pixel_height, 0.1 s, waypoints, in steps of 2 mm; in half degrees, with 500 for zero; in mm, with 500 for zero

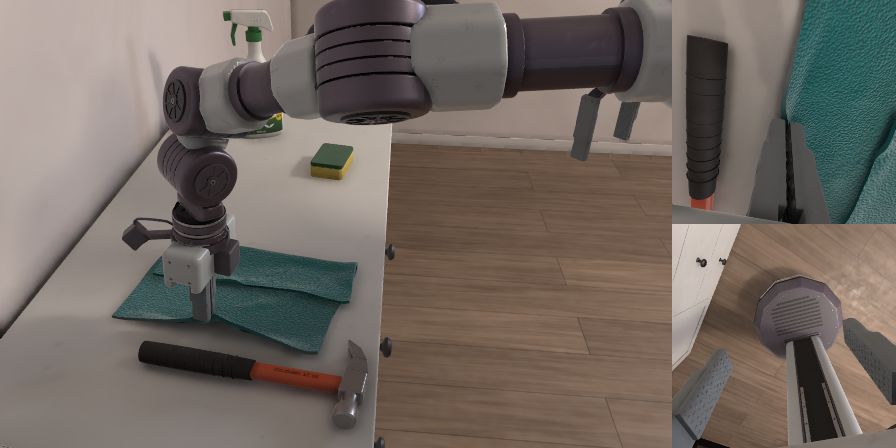R 393 383 855, 0 100 0, 77 0 63, 104. L -171 551 649, -7 100 2, 26 0 96, 2. Camera 1394, 0 53 85, 100 -1 0

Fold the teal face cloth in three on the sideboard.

R601139505500500500500 L209299429500501500498
